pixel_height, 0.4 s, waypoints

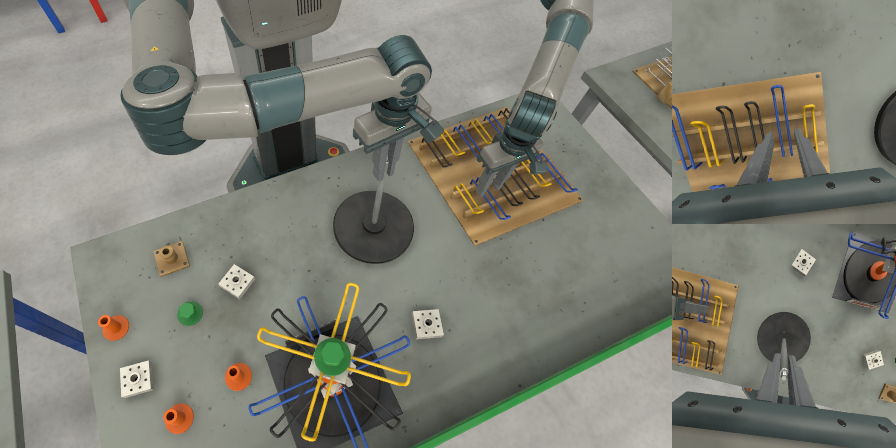R 103 708 504, 0 100 -1, -87 0 -50, 14. L 389 893 588, 0 100 0, -92 0 -40, 38. Base. Camera 944, 1 88 47, 100 -1 0

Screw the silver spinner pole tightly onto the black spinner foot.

R383170236500616500486 L488186051 B500500500
